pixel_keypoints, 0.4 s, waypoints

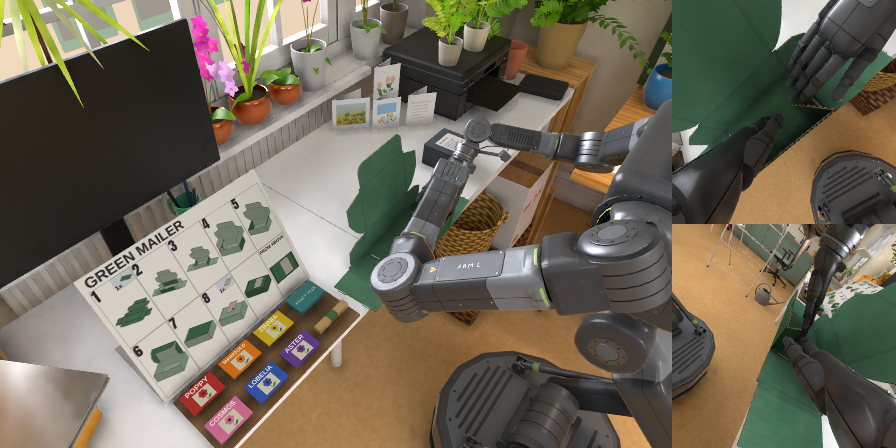R 319 -51 1298, -2 76 65, -69 46 -56, 30, tips 56 104 74, 27 145 93, 4 153 103, -17 145 97, -40 123 85. L 262 55 1132, 39 84 37, 65 3 -76, 29, tips 56 -104 74, 27 -144 97, 4 -153 102, -18 -145 97, -40 -123 85. Base. Camera 1609, -2 -72 -69

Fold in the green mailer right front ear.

R618420500615465502604479498t501500500i500502496m500503496r500500500l500500500 L587474505609535506599535496t500500500i500501500m500510510r500500500l500500500 B500500500
